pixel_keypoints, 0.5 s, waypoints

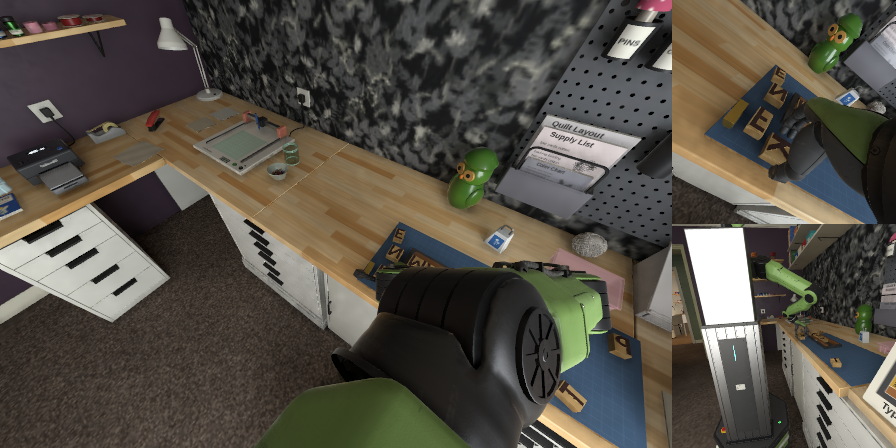R 168 188 733, 0 64 77, 59 -62 52, 55, tips 15 12 125, 24 81 126, 6 82 126, -10 40 66. Base. Head -48 50. Camera 1459, 0 -64 -77

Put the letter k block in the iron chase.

R562564512548610508560579514t500500500i500500500m500500500r500500500 B500500500
